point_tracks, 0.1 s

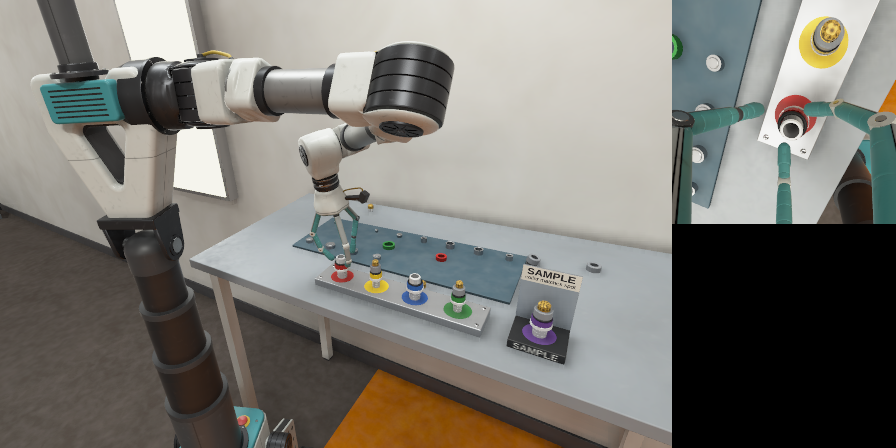R 20 82 968, 20 83 52, -68 50 -54, 50, tips 0 -31 199, 27 16 200, -27 16 200. Base. Camera 561, -8 -90 -42
0: (333.4, 215.8, 0.905)
1: (351.8, 247.9, 0.987)
2: (333.4, 262.8, 0.949)
3: (0.000, -0.031, 0.199)
4: (0.027, 0.016, 0.200)
5: (-0.027, 0.016, 0.200)
base: (0.000, 0.000, 0.000)

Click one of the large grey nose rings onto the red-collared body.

0: (334.3, 212.0, 0.905)
1: (352.0, 245.2, 0.985)
2: (333.6, 259.6, 0.946)
